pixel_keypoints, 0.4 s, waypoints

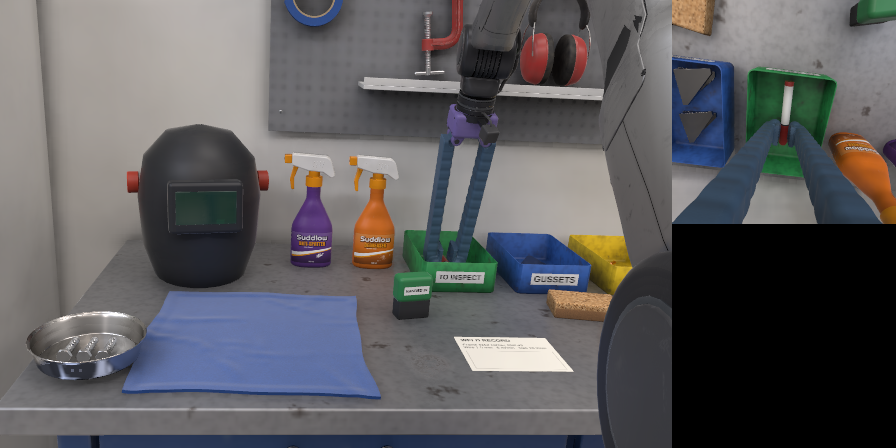R 219 60 1263, -7 84 53, -100 -3 -9, 15. Camera 435, 5 -96 -28

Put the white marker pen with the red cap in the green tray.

R617466501612544500602544501
